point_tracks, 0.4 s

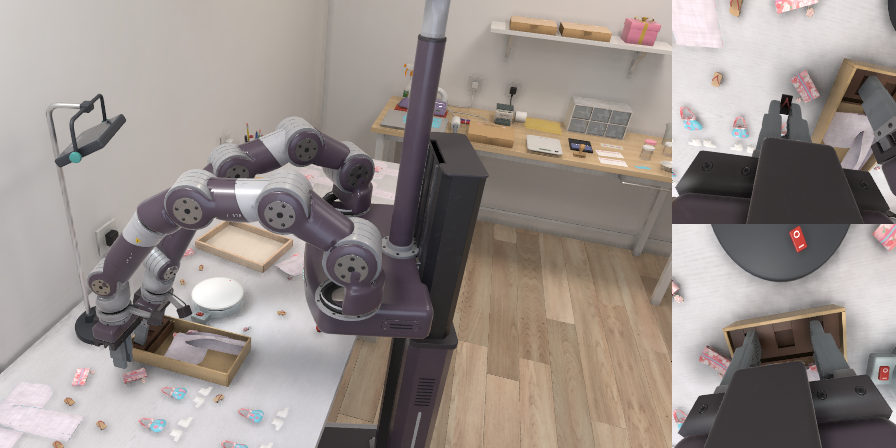R -467 264 1346, -32 78 54, 27 -47 84, 60. L -469 298 1192, -7 86 51, 26 -47 84, 11. Base. Camera 986, 7 -86 -51
0: (154.3, 294.7, 1.282)
1: (138.2, 339.3, 1.312)
2: (156.1, 319.0, 1.380)
10: (114.9, 316.0, 1.131)
11: (126.3, 353.3, 1.205)
12: (117.9, 363.0, 1.179)
base: (0.000, 0.000, 0.000)

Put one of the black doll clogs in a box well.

0: (154.6, 297.3, 1.285)
1: (139.5, 340.6, 1.319)
2: (155.6, 322.3, 1.380)
10: (114.9, 316.0, 1.131)
11: (125.8, 353.8, 1.204)
12: (118.4, 362.4, 1.180)
